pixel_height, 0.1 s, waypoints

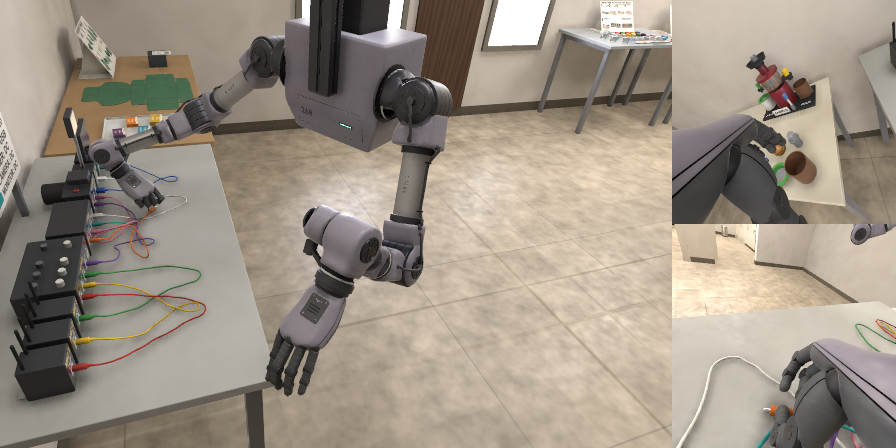R -561 862 1310, 6 94 33, 87 12 -48, 7, tips 15 31 109, 22 61 110, 5 44 74, -11 41 66, -27 38 60. L -22 634 513, 0 100 0, 63 0 78, 96, tips 15 12 123, 26 -106 124, 5 -106 125, -16 -106 122, -40 -102 103. Base. Camera 897, 4 57 82, 100 -6 0

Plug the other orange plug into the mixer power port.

R152203026500500494499t500500500i500500500m500500500r500500500l500500500 L298356262500500500500t500500500i500500500m500500500l500500500 B500500500
